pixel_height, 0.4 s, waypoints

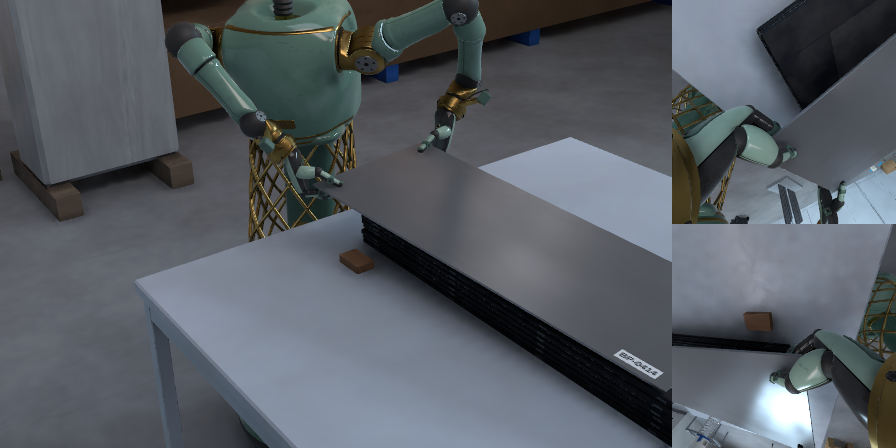R -29 773 1671, 96 12 -26, -10 99 8, 0, tips 13 32 104, 18 42 106, 5 44 104. L 146 772 1825, -67 6 -74, 3 -99 -10, 0, tips 13 -34 104, 18 -43 105, 3 -44 106. Camera 904, -2 45 89, 100 4 0

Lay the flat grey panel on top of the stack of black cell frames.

R336186132500500500506t500496500i500505500m500505500 L420151132501500500500t503464477i497525485m502518488
